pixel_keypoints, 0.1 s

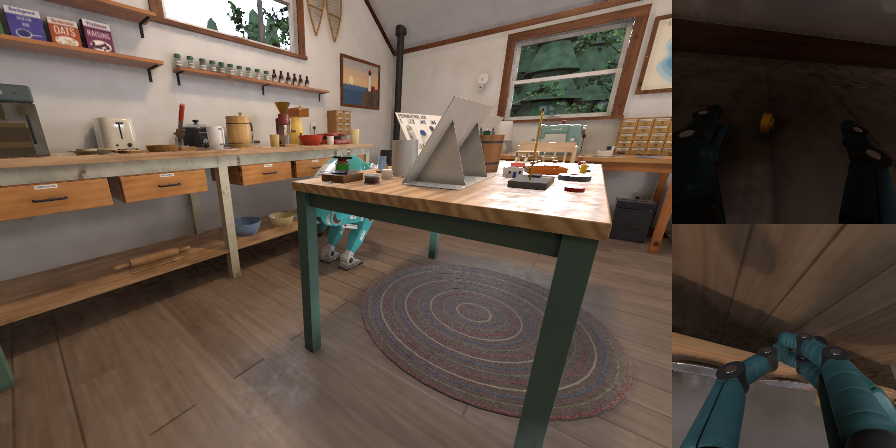R 136 -75 2596, -59 71 39, -13 40 -91, 0, tips 0 -3 144, 12 3 145, -12 2 146. L -291 102 2761, -59 8 80, 76 -26 59, 126, tips 0 74 146, 12 -74 146, -12 -74 147. Base. Camera 936, -2 -96 -29

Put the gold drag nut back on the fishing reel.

Rt500510495i500493497m500492496 L476513501477511502465516506t500500500i500500500m500500500
